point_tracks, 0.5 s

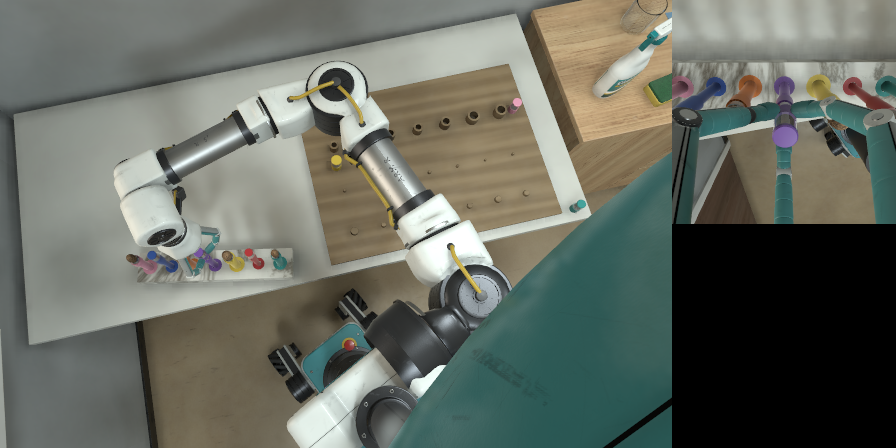R -291 64 1073, 0 25 97, 88 46 -12, 14, tips 0 -11 199, 11 7 199, -14 8 199. Base. Camera 1212, 0 -26 -97
0: (183.9, 240.3, 0.957)
1: (193.8, 248.7, 1.075)
2: (207.1, 256.0, 1.071)
3: (0.000, -0.011, 0.199)
4: (0.011, 0.007, 0.199)
5: (-0.014, 0.008, 0.199)
base: (0.000, 0.000, 0.000)

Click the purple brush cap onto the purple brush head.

0: (184.2, 240.7, 0.960)
1: (196.6, 250.5, 1.078)
2: (204.5, 254.8, 1.075)
3: (-0.001, -0.001, 0.195)
4: (-0.004, 0.001, 0.194)
5: (0.005, -0.002, 0.191)
